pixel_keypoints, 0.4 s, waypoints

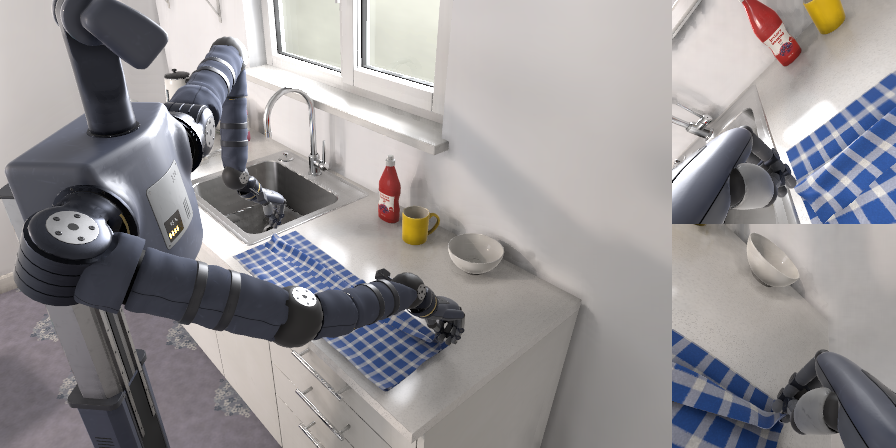R 238 255 1195, 11 86 51, 80 -37 46, 0, tips 11 58 117, 19 46 122, 5 40 120, -12 47 122, -28 49 109. L -185 2 1566, -2 82 57, -78 35 -52, 0, tips 13 -61 116, 19 -46 123, 4 -42 120, -13 -51 122, -28 -53 109. Camera 1789, -3 -85 -52

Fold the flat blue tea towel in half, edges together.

R601603501598668501605661502t507511494i500489494m500502501r500500500l500500500 L436449500t505492494i500509495m500499501r500500500l500500500
